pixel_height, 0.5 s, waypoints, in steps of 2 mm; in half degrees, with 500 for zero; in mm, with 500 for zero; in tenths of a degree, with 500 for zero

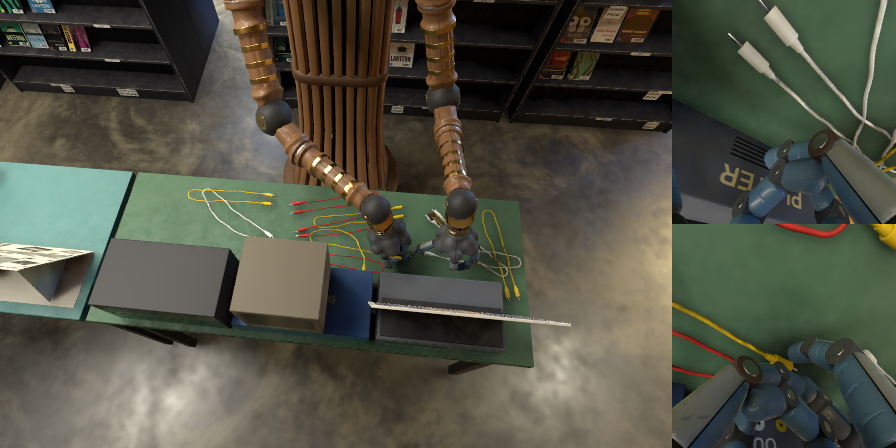R 163 1240 453, 29 95 -11, 92 -31 -26, 0, tips 0 15 156, 19 0 179, 0 -24 111, -20 0 179. L 337 1224 408, 12 95 -28, 23 25 94, 0, tips 0 -14 159, 142 0 160, 0 24 113, -20 0 179. Base. Camera 2061, -2 91 41, 100 3 0

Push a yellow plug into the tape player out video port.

R395250411498500500500t500504493i500500500m500498503r500500500 L459261438500500500500t500496497i499500501m500502501r500500500 B500500500
